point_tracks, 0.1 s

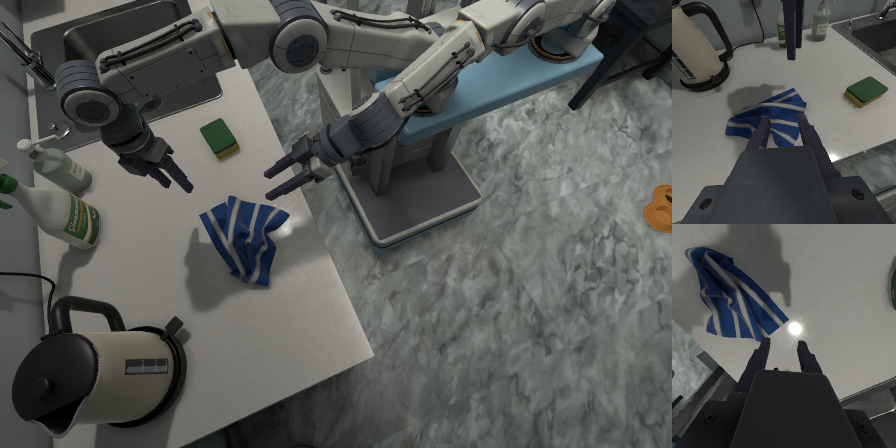R -320 -80 679, 5 39 92, -97 -21 14, 39. L -127 -78 666, -77 36 53, -15 -91 40, 39. Camera 1630, -5 -39 -92
0: (140.8, 147.7, 0.568)
1: (188.6, 186.2, 0.675)
2: (162.2, 180.4, 0.683)
10: (315.7, 154.9, 0.602)
11: (269.5, 170.4, 0.677)
12: (271.7, 196.2, 0.654)

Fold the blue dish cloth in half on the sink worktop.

0: (149.6, 157.0, 0.593)
1: (194.4, 192.7, 0.700)
2: (168.9, 187.0, 0.708)
10: (317.1, 163.4, 0.627)
11: (272.4, 177.5, 0.702)
12: (274.6, 202.6, 0.679)
